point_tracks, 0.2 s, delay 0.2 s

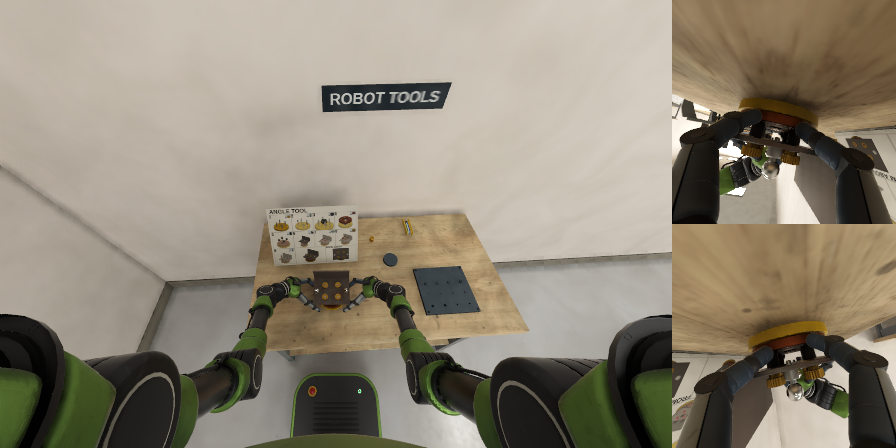R 51 307 1006, -82 35 46, -8 72 -69, 62, tips 0 -21 145, 12 32 146, -12 85 142. L -89 308 1009, 82 34 47, -9 -73 68, 63, tips 0 22 145, 12 -32 146, -12 -84 141. Base. Head 0 52. Camera 1023, 0 -62 -79
0: (370.2, 285.5, 0.951)
1: (346.8, 283.1, 1.034)
2: (346.1, 300.2, 0.978)
3: (0.000, -0.021, 0.145)
4: (0.012, 0.032, 0.146)
5: (-0.012, 0.085, 0.142)
10: (291.0, 285.7, 0.953)
11: (314.9, 282.9, 1.037)
12: (315.5, 300.1, 0.981)
13: (0.000, 0.022, 0.145)
14: (0.012, -0.032, 0.146)
15: (-0.012, -0.084, 0.141)
base: (0.000, 0.000, 0.000)
head: (0.001, 0.901)

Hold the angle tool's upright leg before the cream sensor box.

0: (369.5, 284.8, 0.942)
1: (346.0, 281.9, 1.026)
2: (345.0, 299.1, 0.971)
3: (0.000, -0.020, 0.145)
4: (0.012, 0.033, 0.147)
5: (-0.012, 0.084, 0.141)
10: (291.8, 285.4, 0.944)
11: (315.8, 282.1, 1.029)
12: (316.5, 299.4, 0.974)
13: (0.000, 0.020, 0.145)
14: (0.012, -0.033, 0.146)
head: (-0.001, 0.901)
